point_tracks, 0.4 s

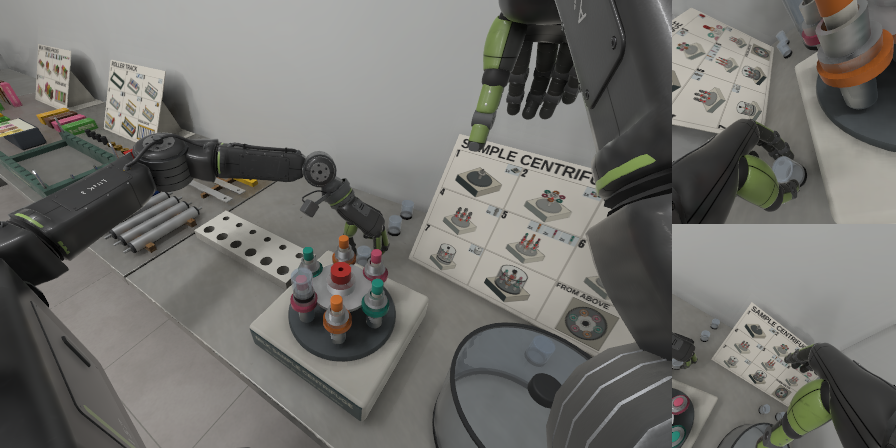R 172 -108 333, 3 78 62, 67 -48 57, 96, tips 15 -12 123, 21 106 124, 4 106 125, -13 107 122, -28 104 102. L 65 69 734, 3 78 62, -94 -19 28, 25, tips 15 -25 124, 24 -63 126, 6 -66 125, -10 -40 66, -21 -39 59. Base. Camera 550, -3 -78 -62
0: (544.5, -26.5, 0.259)
1: (477.2, 137.4, 0.300)
2: (519.4, 104.7, 0.366)
3: (0.015, -0.012, 0.123)
4: (0.021, 0.106, 0.124)
5: (0.004, 0.106, 0.125)
6: (-0.013, 0.107, 0.122)
7: (-0.028, 0.104, 0.102)
10: (364.8, 210.7, 0.659)
11: (353.9, 250.8, 0.740)
12: (372.7, 255.0, 0.728)
13: (0.015, -0.025, 0.124)
14: (0.024, -0.063, 0.126)
15: (0.006, -0.066, 0.125)
16: (-0.010, -0.040, 0.066)
17: (-0.021, -0.039, 0.059)
base: (0.000, 0.000, 0.000)

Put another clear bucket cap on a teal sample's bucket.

0: (544.0, -26.6, 0.259)
1: (477.0, 137.3, 0.300)
2: (519.2, 104.7, 0.366)
10: (364.9, 208.4, 0.656)
11: (357.4, 249.6, 0.735)
12: (369.4, 252.3, 0.727)
13: (0.017, -0.050, 0.117)
14: (0.022, -0.051, 0.121)
15: (0.006, -0.054, 0.121)
16: (-0.010, -0.040, 0.061)
17: (-0.020, -0.040, 0.055)
